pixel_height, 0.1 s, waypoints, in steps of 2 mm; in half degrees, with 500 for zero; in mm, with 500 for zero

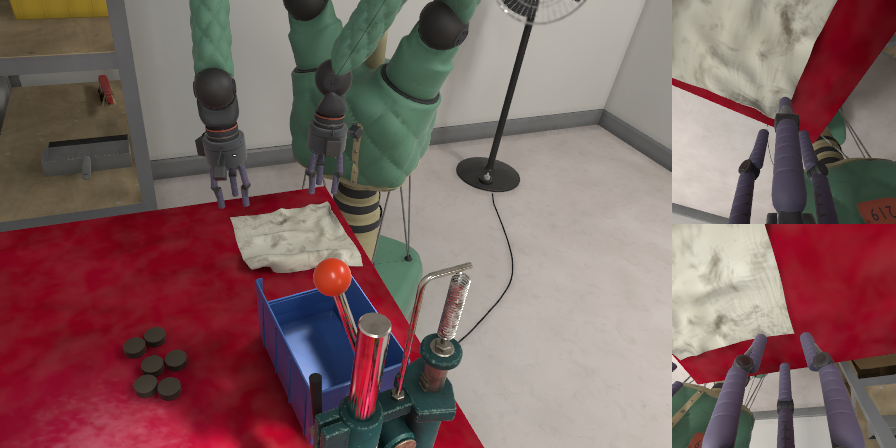R -175 671 963, 11 99 -5, -82 6 -57, 46. L 12 670 1029, -5 99 -11, -95 -1 30, 46. Camera 1442, 4 60 80, 100 -7 0

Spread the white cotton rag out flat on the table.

R233194389502499502500 L321181390504459504500
